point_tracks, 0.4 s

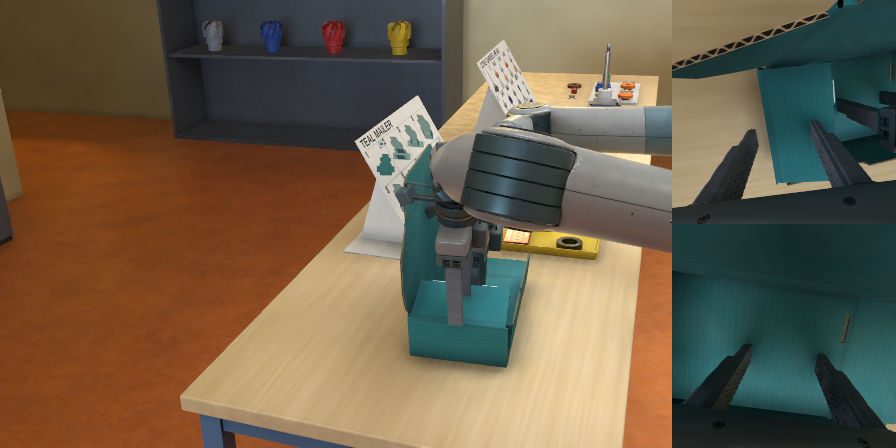R 264 154 1472, 5 92 38, 31 -38 87, 80. L 204 130 1285, 10 84 53, 29 -54 79, 66. Base. Camera 1511, -5 -92 -38
0: (475.8, 246.5, 1.426)
1: (470.2, 317.1, 1.428)
2: (478.5, 292.3, 1.516)
10: (457.3, 241.5, 1.221)
11: (462.8, 286.1, 1.319)
12: (454.3, 318.3, 1.250)
base: (0.000, 0.000, 0.000)

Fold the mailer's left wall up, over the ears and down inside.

0: (475.8, 249.8, 1.429)
1: (470.4, 320.3, 1.431)
2: (478.6, 295.2, 1.518)
10: (452.5, 263.5, 1.203)
11: (461.7, 288.5, 1.318)
12: (453.0, 333.5, 1.258)
